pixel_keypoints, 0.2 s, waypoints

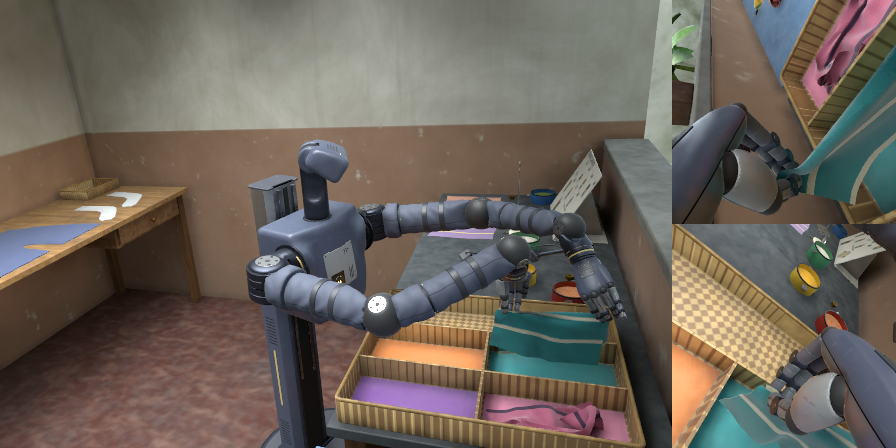R 416 203 1318, 8 93 36, 32 -36 88, 0, tips 17 36 123, 20 52 124, 5 46 125, -12 47 122, -28 90 109. L 616 215 1235, 51 85 14, 33 -34 88, 0, tips 16 -31 123, 20 -45 124, 5 -46 124, -12 -47 121, -28 -90 109. Base. Camera 1630, -8 -94 -34

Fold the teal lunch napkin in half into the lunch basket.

R669560512667629509667621514t499508497i501497498m500496498l500500500 L738578514764638511765644511t501490497i500506497m500501499r500500500l500500500 B500500500
